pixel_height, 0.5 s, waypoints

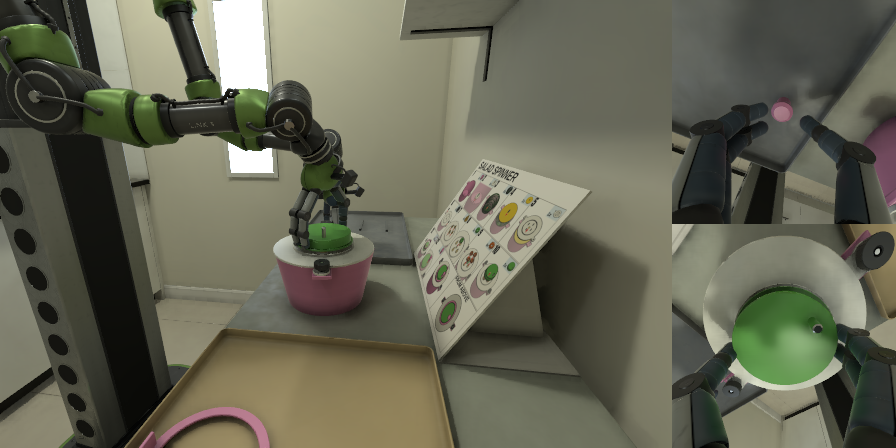R -26 193 581, 0 100 0, -67 0 -74, 101, tips 0 -59 145, 12 60 147, -12 59 146. L -9 272 805, -1 100 7, 19 8 -98, 35, tips 0 26 146, 12 -25 147, -12 -25 147. Base. Camera 336, 0 29 96, 100 1 0

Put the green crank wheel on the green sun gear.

R323235133499505499486t500509501i500492501m500490501 L333232064499500500501t500500500i500500500m500500500 B500499500
